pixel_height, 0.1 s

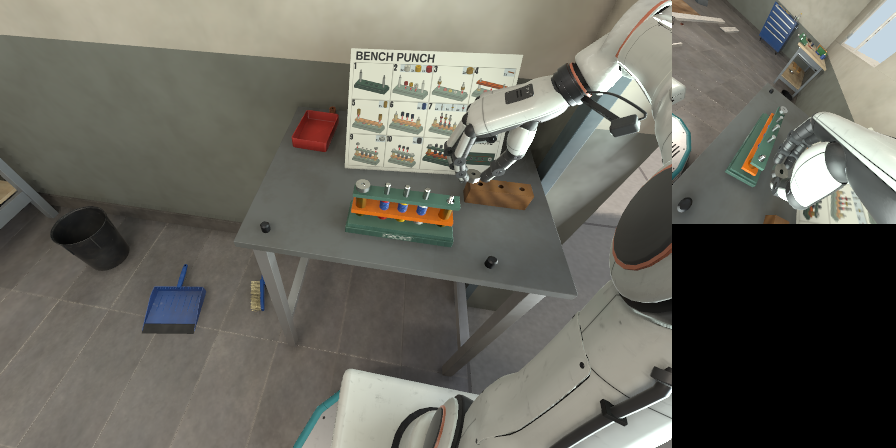R 282 427 480, 2 100 8, -97 0 25, 22, tips 22 44 176, 34 85 178, 9 89 178, -14 61 79, -31 59 72. Base. Camera 597, 0 78 63, 100 0 0

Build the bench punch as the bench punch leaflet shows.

R468174170499481500485t500511497i499496499m500494498r500500500l501500500 B500500500
